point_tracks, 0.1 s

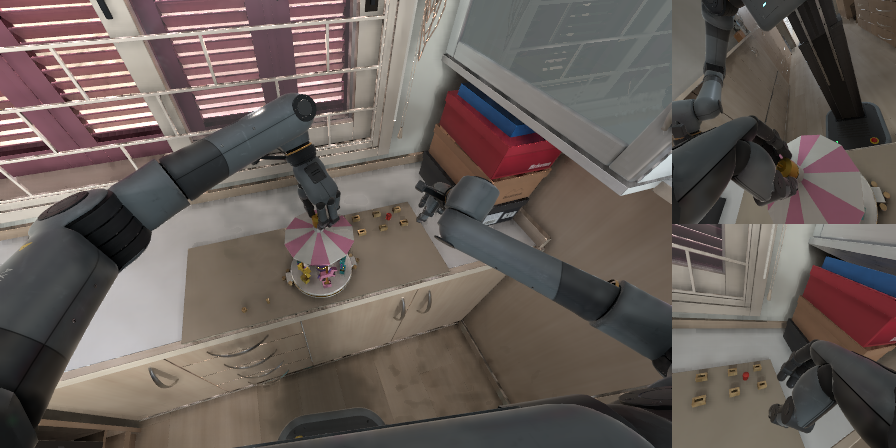R 233 -33 730, -28 49 82, 44 -70 57, 34, tips 16 22 124, 26 72 125, 6 72 124, -13 40 66. L -43 -14 633, 0 63 78, -68 -58 46, 23, tips 16 -26 124, 25 -66 125, 6 -66 125, -13 -40 66. Base. Camera 730, 0 -63 -78
0: (450.3, 182.8, 0.631)
1: (419.5, 217.3, 0.715)
2: (424.7, 203.9, 0.745)
3: (0.016, 0.022, 0.124)
4: (0.026, 0.072, 0.125)
5: (0.006, 0.072, 0.124)
6: (-0.013, 0.040, 0.066)
10: (313.4, 178.0, 0.540)
11: (310.6, 211.8, 0.643)
12: (322.7, 222.4, 0.623)
13: (0.016, -0.026, 0.124)
14: (0.025, -0.066, 0.125)
15: (0.006, -0.066, 0.125)
16: (-0.013, -0.040, 0.066)
base: (0.000, 0.000, 0.000)

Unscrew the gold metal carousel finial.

0: (450.4, 182.9, 0.631)
1: (419.5, 217.4, 0.715)
2: (424.8, 203.8, 0.746)
10: (313.6, 177.7, 0.540)
11: (309.4, 214.0, 0.639)
12: (323.9, 219.8, 0.628)
13: (0.016, -0.030, 0.123)
14: (0.025, -0.066, 0.124)
15: (0.006, -0.063, 0.124)
